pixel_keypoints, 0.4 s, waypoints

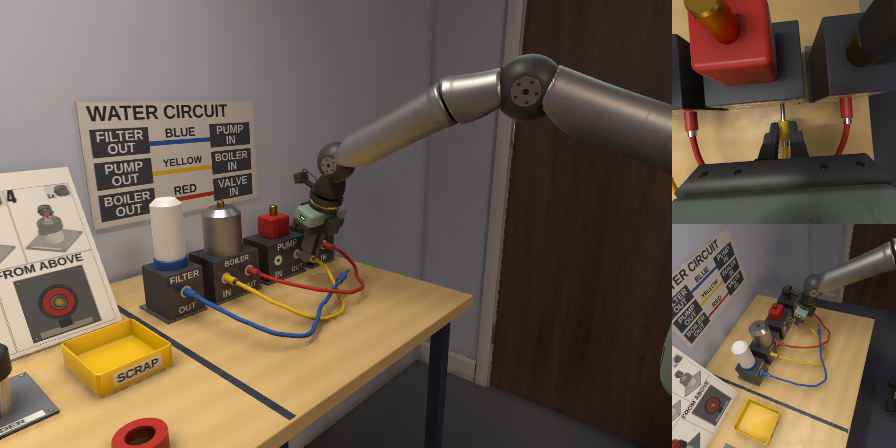R -58 66 1010, -27 84 47, 66 -19 73, 14. Camera 386, 0 -97 -26

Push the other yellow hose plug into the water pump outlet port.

R482472508466543513472540503
